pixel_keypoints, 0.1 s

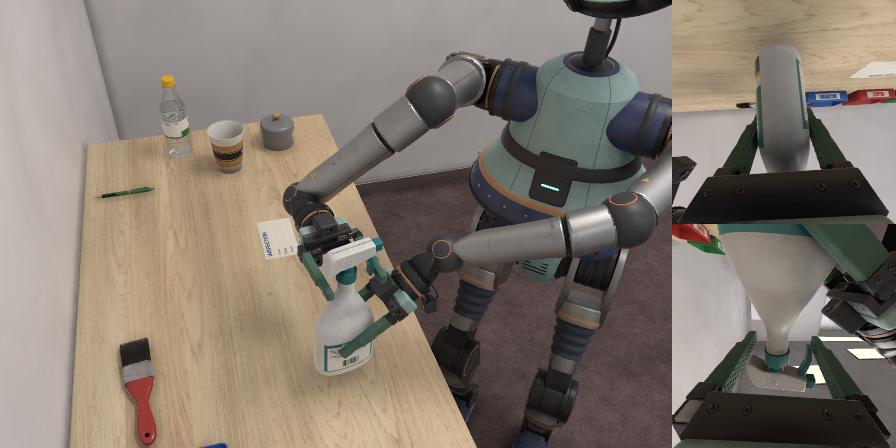R 29 93 1013, 40 60 -69, 92 -27 30, 80. L 5 191 1104, -78 62 9, 40 60 -70, 56. Camera 969, 0 -76 -65

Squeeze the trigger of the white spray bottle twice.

R489516499501595505536578493 L557599499510685502494643496
